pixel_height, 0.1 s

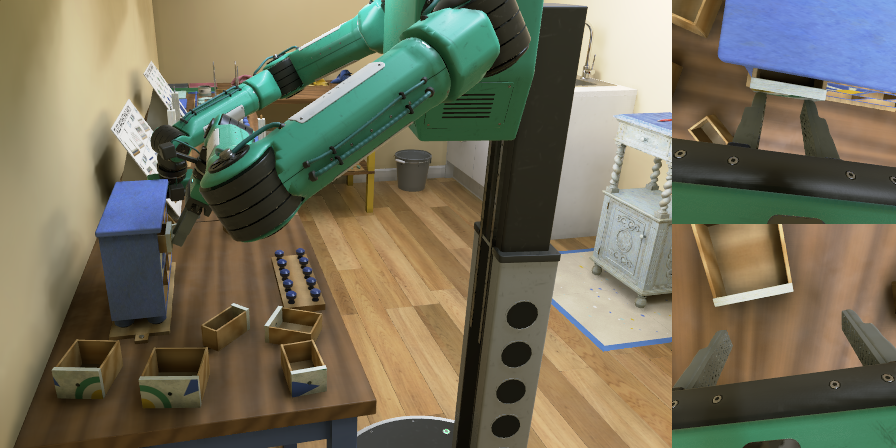R -401 552 1359, -12 97 22, 88 0 48, 107. L -292 446 1012, -49 87 -11, -22 0 98, 34. Base. Camera 625, 0 39 92, 100 -1 0

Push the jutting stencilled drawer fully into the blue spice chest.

L176234178 B500500500
